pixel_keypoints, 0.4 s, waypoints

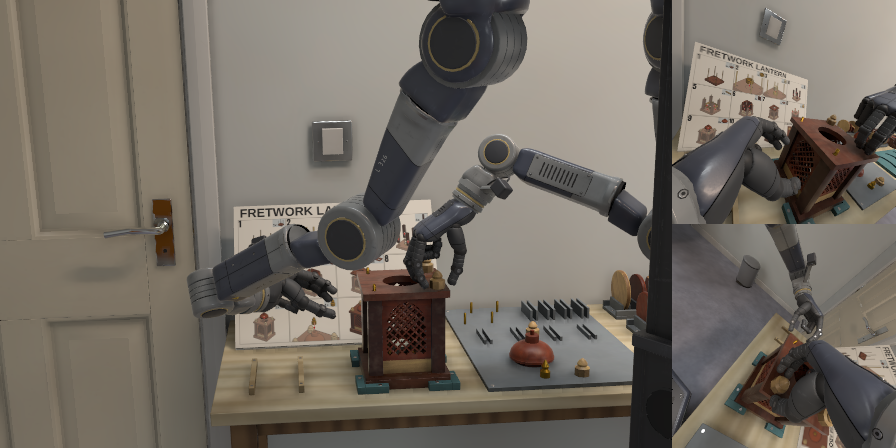R 176 95 1411, 3 98 22, -99 5 -9, 34, tips 15 22 124, 24 71 125, 7 71 126, -10 40 65, -21 39 59. L -14 138 1430, 87 43 23, 4 42 -91, 51, tips 15 -14 125, 24 -80 126, 6 -80 126, -10 -40 66, -21 -39 59. Base. Camera 581, -3 -98 -21

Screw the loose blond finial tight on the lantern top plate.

R599478501607574516591585485t500500500i500501500m500500500r500500501l500500501 L430573500491632498490599502t500500500i500500500m500500500r500500500l500500500 B500500500
